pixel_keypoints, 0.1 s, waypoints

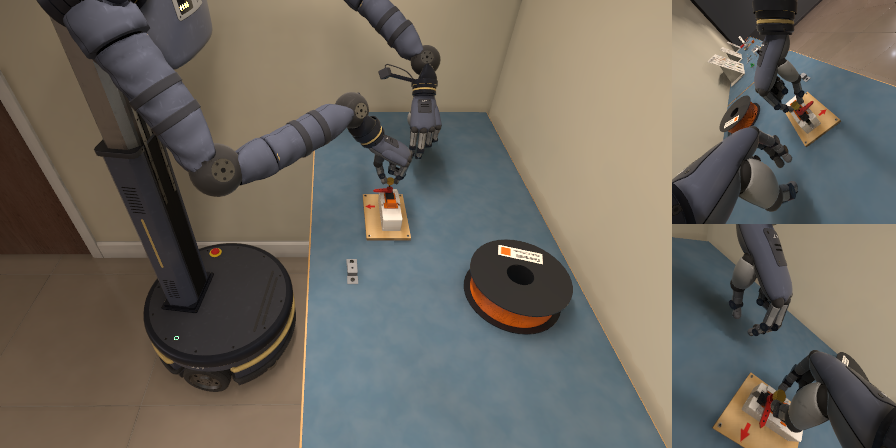R 134 -108 1027, -1 72 69, 100 -2 4, 5, tips 17 33 124, 16 60 125, 7 45 63, -10 43 56, -22 42 51. L 206 -197 1111, -1 72 69, 2 -69 72, 26, tips 15 -27 125, 24 -67 126, 7 -68 125, -10 -40 66, -22 -39 59. Base. Camera 729, 1 -72 -69

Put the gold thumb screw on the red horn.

R559371500549434501557434501t501511497i502489496m500500500r500500500l501499501 L583326500575381500577395500t500501500i500500500m500500500r500500500l500499499 B500500500
